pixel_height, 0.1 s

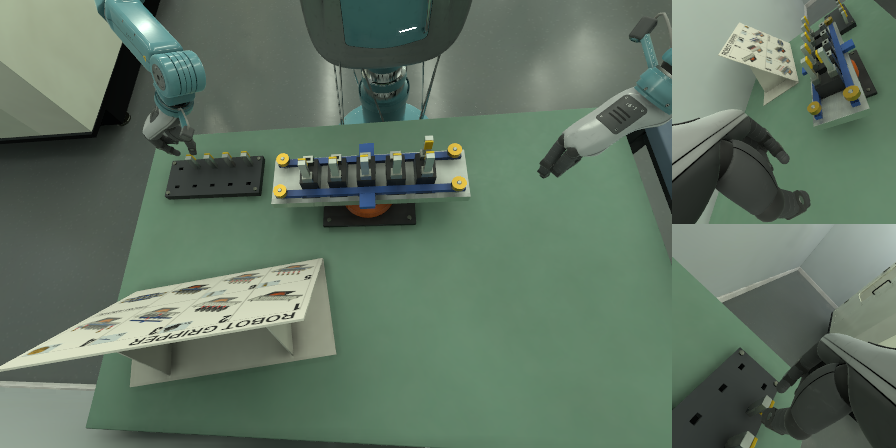R -425 588 425, 0 100 0, -100 0 0, 12, tips 15 28 124, 15 66 126, 6 44 74. L 298 505 283, 0 100 0, 88 0 48, 24, tips 16 -20 124, 15 -74 125, 6 -44 74. Base. Camera 678, -12 92 36, 99 13 0

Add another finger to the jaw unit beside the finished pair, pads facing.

R182151086500501500501t500500500i500500500m500500500 L559163172500500500501t500500500i499500500m500500500 B500500500
